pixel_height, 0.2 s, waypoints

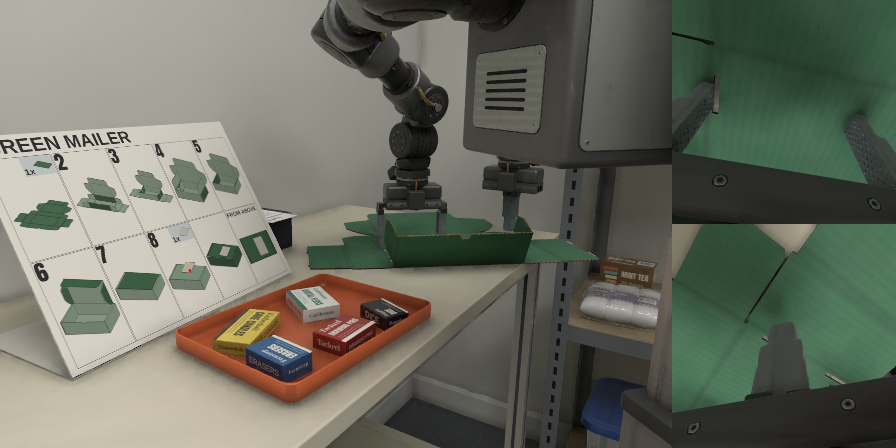R 363 264 1083, 0 100 0, 80 0 -60, 0. L 152 293 1053, 0 100 0, 100 0 9, 109. Base. Camera 308, 0 23 97, 100 1 0

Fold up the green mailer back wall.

R517222039500457500501 L409244008500500500501 B500500500
